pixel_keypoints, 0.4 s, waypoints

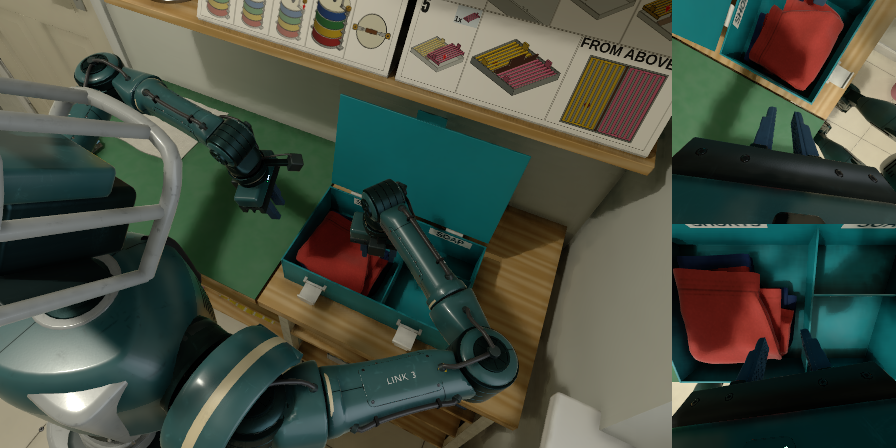R 90 62 941, 4 49 87, 97 18 -15, 46. L -121 -34 899, 24 47 85, -20 88 -44, 22. Base. Camera 1679, 1 -58 -82

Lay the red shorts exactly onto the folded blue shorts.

R548496518532528520559545513 L417424500 B500500500
